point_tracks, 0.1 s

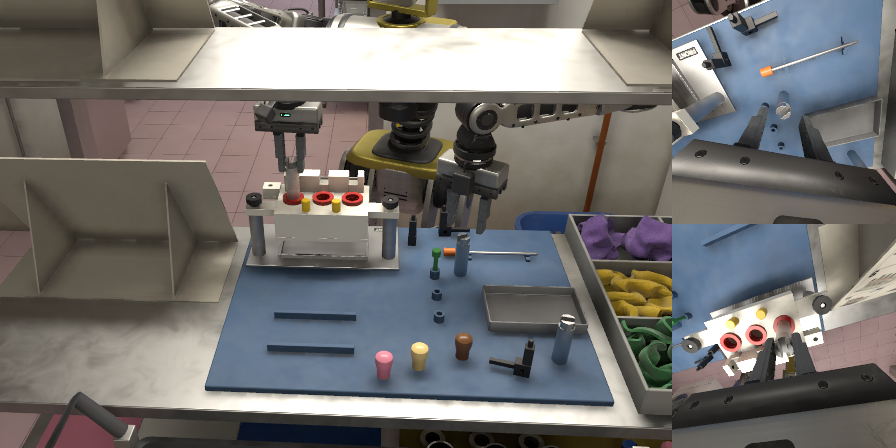R -80 -107 1189, 2 84 54, -99 -6 13, 23. L 231 -4 1165, 1 84 54, 83 29 -48, 44. Base. Camera 1637, -2 -84 -54
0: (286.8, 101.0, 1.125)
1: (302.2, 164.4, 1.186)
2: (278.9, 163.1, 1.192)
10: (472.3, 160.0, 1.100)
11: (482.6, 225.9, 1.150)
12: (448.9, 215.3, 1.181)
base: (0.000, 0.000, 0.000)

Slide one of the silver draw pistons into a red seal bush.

0: (286.9, 102.7, 1.126)
1: (296.2, 165.5, 1.189)
2: (285.0, 164.9, 1.192)
